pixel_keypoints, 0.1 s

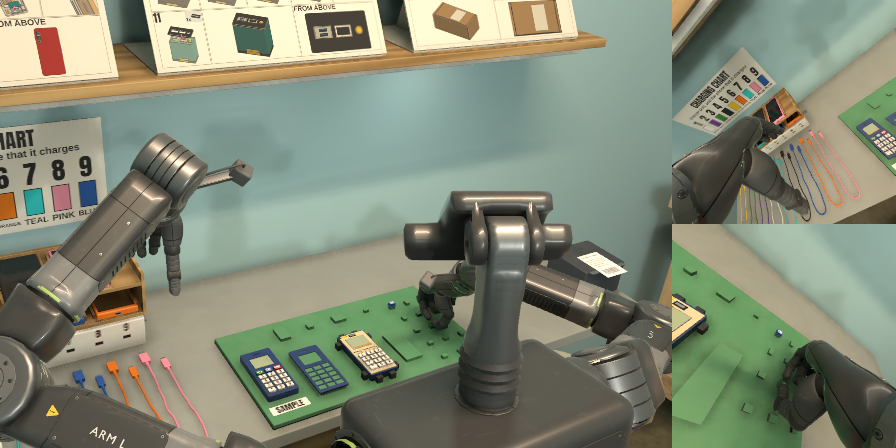R 191 200 1482, -6 89 46, -42 -44 79, 1, tips 17 35 106, 18 59 108, 6 44 74, -9 40 66, -22 39 59. L -250 61 1065, -6 89 46, 49 43 -76, 96, tips 15 12 123, 21 -106 124, 4 -106 125, -13 -107 122, -28 -104 102. Base. Camera 864, 6 -89 -46

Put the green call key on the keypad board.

R602571500t500501500i500500500m500499499r500500500l501500501 L322449500 B500500500
